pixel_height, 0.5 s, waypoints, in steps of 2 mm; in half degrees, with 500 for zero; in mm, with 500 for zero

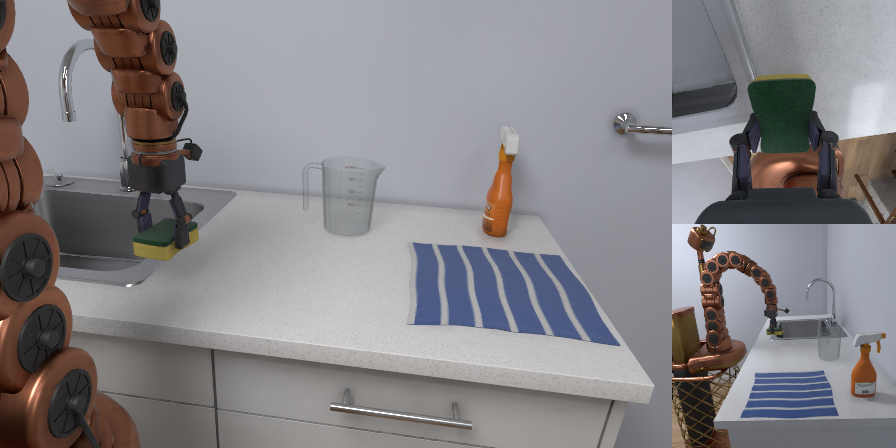R -265 323 728, 0 100 0, 95 0 -30, 55. Camera 1313, 2 37 93, 100 -4 0

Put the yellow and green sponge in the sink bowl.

R132214495500487500499
